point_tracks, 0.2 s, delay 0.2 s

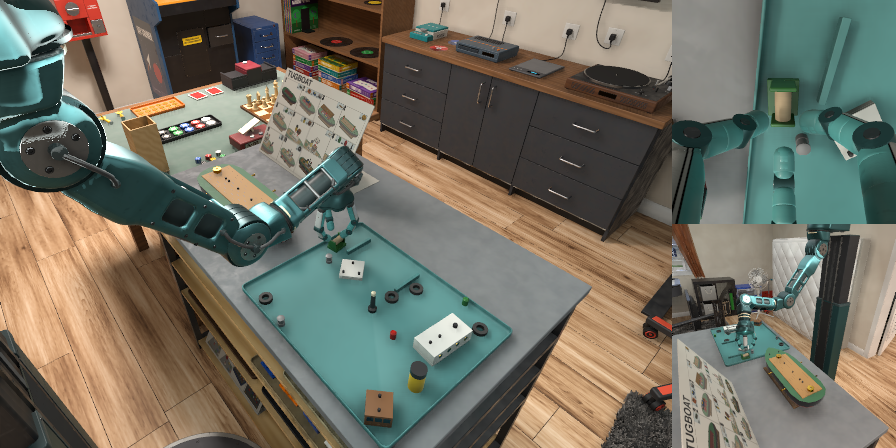R -6 19 1066, 1 78 63, 33 59 -74, 29, tips 0 -23 152, 20 12 153, -20 11 152. Base. Camera 1586, 0 -78 -63
0: (332.2, 191.1, 0.991)
1: (329.7, 224.6, 1.084)
2: (336.0, 236.5, 1.048)
3: (0.000, -0.023, 0.152)
4: (0.020, 0.012, 0.153)
5: (-0.020, 0.011, 0.152)
base: (0.000, 0.000, 0.000)

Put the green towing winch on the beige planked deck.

0: (332.1, 191.6, 0.991)
1: (329.3, 225.1, 1.085)
2: (335.4, 237.1, 1.048)
4: (0.021, 0.011, 0.152)
5: (-0.020, 0.012, 0.152)
